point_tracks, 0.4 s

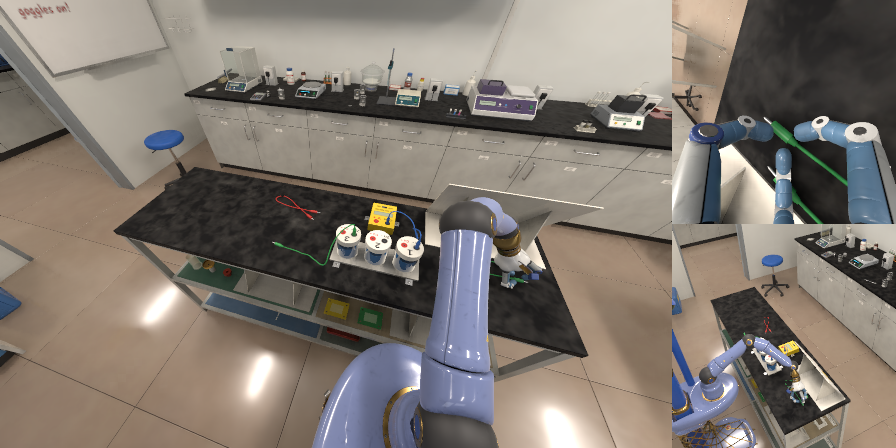R 622 189 771, 53 72 45, -76 17 63, 26, tips 0 -21 133, 18 10 132, -18 10 132. Base. Head 15 47. Camera 704, 0 -68 -73
0: (509.6, 255.2, 0.717)
1: (524.5, 277.9, 0.757)
2: (507.4, 278.1, 0.786)
3: (0.000, -0.021, 0.133)
4: (0.018, 0.010, 0.132)
5: (-0.018, 0.010, 0.132)
base: (0.000, 0.000, 0.000)
head: (0.260, 0.821)

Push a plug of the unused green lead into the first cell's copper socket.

0: (508.9, 255.3, 0.719)
1: (522.6, 277.7, 0.761)
2: (507.7, 278.0, 0.786)
3: (0.000, -0.016, 0.133)
4: (0.014, 0.008, 0.132)
5: (-0.014, 0.008, 0.132)
head: (0.259, 0.821)
